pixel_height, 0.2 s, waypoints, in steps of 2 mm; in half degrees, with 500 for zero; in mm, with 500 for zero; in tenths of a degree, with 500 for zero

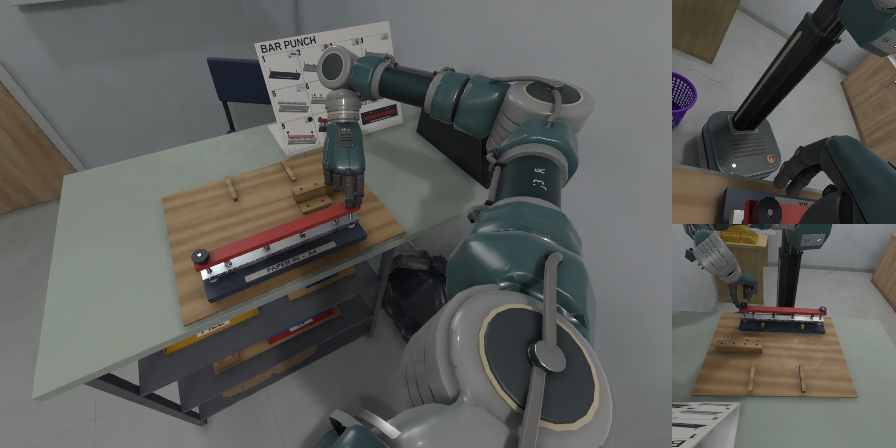R 31 419 447, 0 100 0, 4 0 -100, 44, tips 15 17 124, 24 76 125, 6 76 125, -10 40 66, -22 39 59. Base. Camera 1345, 0 76 65, 100 0 0

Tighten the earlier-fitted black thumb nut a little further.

R351192460500500499501t500500500m500501500r500501499l500500499 B500500500
